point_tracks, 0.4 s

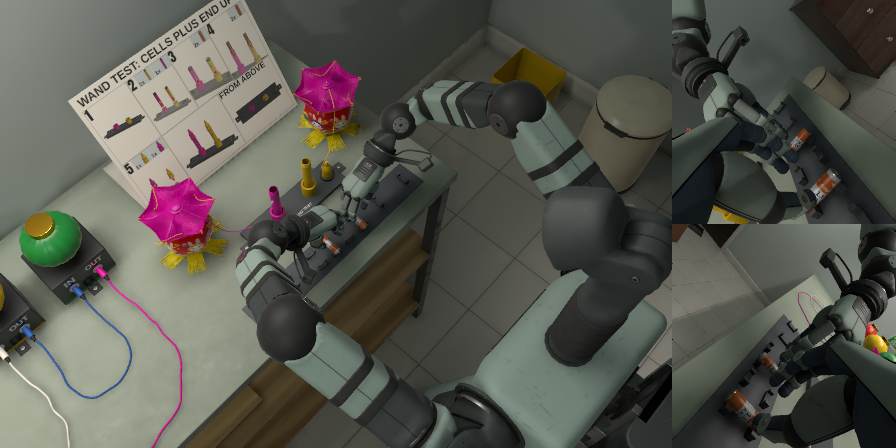R 44 -28 1323, -11 61 78, -67 53 -52, 26, tips 13 20 105, 20 59 105, 6 59 106, -8 34 55. L -13 26 1293, 17 36 92, -67 73 -16, 27, tips 13 -20 105, 20 -59 105, 5 -59 105, -8 -34 55. Base. Camera 2010, -3 -49 -87
0: (365.5, 168.8, 1.229)
1: (364.1, 203.2, 1.335)
2: (349.1, 215.2, 1.311)
3: (0.013, 0.020, 0.105)
4: (0.020, 0.059, 0.105)
5: (0.006, 0.059, 0.106)
6: (-0.008, 0.034, 0.055)
10: (316.5, 214.0, 1.182)
11: (320.5, 245.0, 1.289)
12: (336.3, 227.7, 1.296)
13: (0.013, -0.020, 0.105)
14: (0.020, -0.059, 0.105)
15: (0.005, -0.059, 0.105)
16: (-0.008, -0.034, 0.055)
base: (0.000, 0.000, 0.000)

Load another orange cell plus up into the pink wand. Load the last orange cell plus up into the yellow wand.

0: (364.8, 171.3, 1.237)
1: (363.3, 205.7, 1.342)
2: (349.0, 217.0, 1.319)
3: (0.013, 0.021, 0.104)
4: (0.020, 0.058, 0.105)
5: (0.005, 0.057, 0.105)
10: (316.1, 216.9, 1.190)
11: (320.7, 246.8, 1.297)
12: (335.3, 230.7, 1.303)
13: (0.013, -0.022, 0.105)
14: (0.020, -0.057, 0.105)
15: (0.006, -0.058, 0.106)
16: (-0.008, -0.033, 0.055)
